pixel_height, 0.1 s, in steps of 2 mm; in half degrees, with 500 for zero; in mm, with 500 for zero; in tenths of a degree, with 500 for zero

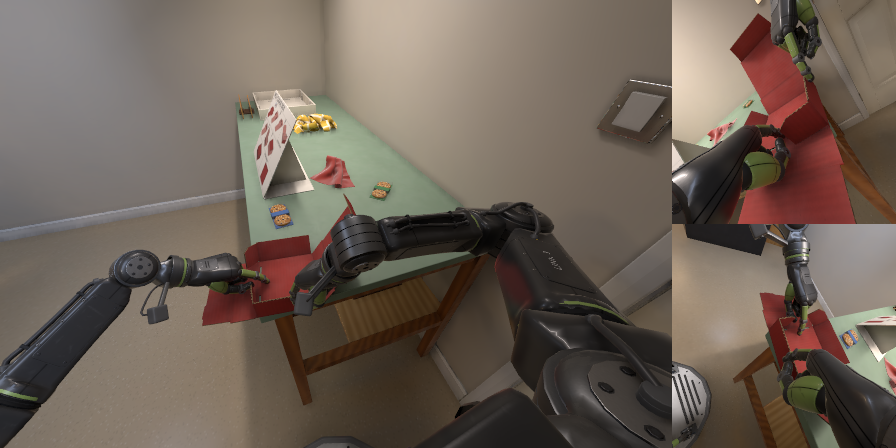R -28 450 256, 17 98 -12, -79 21 57, 0, tips 33 78 94, 29 110 121, 5 41 64, -10 37 59, -22 37 54. L -233 516 342, 19 97 15, -85 24 -47, 0, tips 32 -78 94, 29 -110 121, 5 -40 64, -9 -37 58, -22 -37 55. Base. Camera 1371, 0 66 75, 100 0 0

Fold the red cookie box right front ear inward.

R323305461500500500500t500500500i499500500m500500500r500500500l500500500 L242291424499500503500t500500500i500504502m500500500r500500501l501500501
